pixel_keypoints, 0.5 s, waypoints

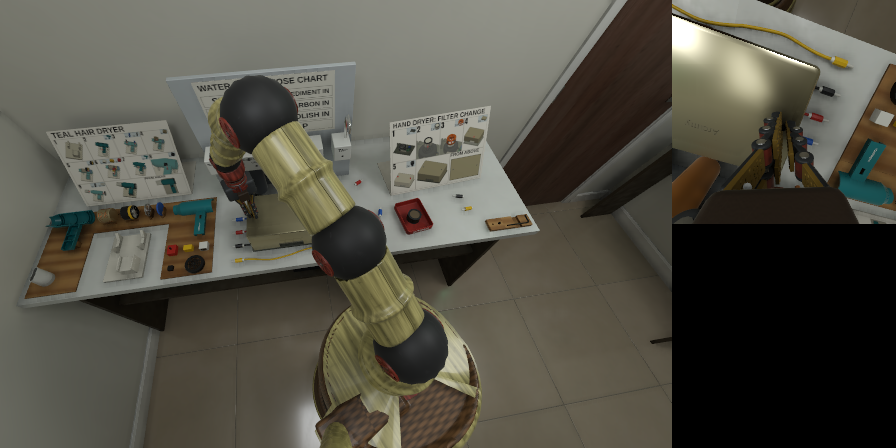R -303 -41 1027, 0 51 86, -87 42 -26, 4. Head -32 59. Camera 993, 1 -51 -86

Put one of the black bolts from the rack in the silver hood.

R406451503417481499414482505
